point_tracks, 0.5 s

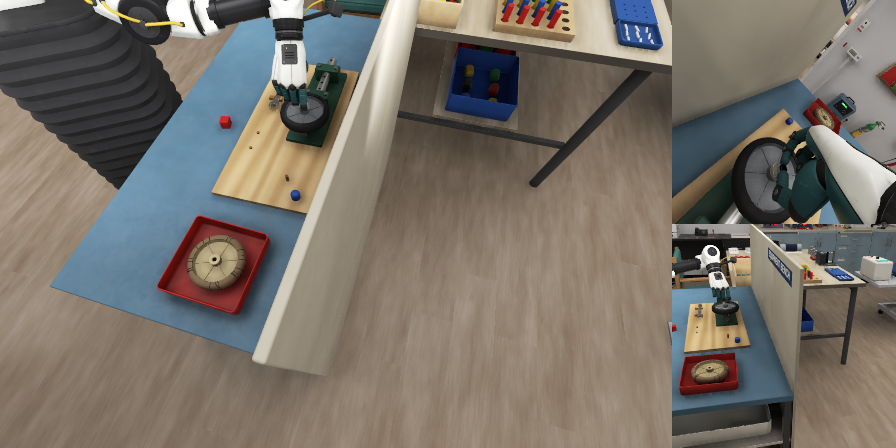R -82 -293 750, 3 45 89, -1 89 -45, 2, tips 18 35 106, 22 58 108, 6 45 62, -10 42 56, -22 42 51. Base. Camera 647, -2 -45 -89
0: (294.3, 57.6, 0.643)
1: (301.6, 100.2, 0.755)
2: (301.1, 106.5, 0.745)
3: (0.018, 0.035, 0.106)
4: (0.022, 0.058, 0.108)
5: (0.006, 0.045, 0.062)
6: (-0.010, 0.042, 0.056)
7: (-0.022, 0.042, 0.051)
base: (0.000, 0.000, 0.000)

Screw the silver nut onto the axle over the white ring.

0: (294.3, 58.0, 0.644)
1: (302.5, 100.8, 0.755)
2: (299.9, 106.5, 0.747)
3: (0.019, 0.045, 0.100)
4: (0.021, 0.047, 0.101)
6: (-0.011, 0.044, 0.055)
7: (-0.021, 0.042, 0.051)
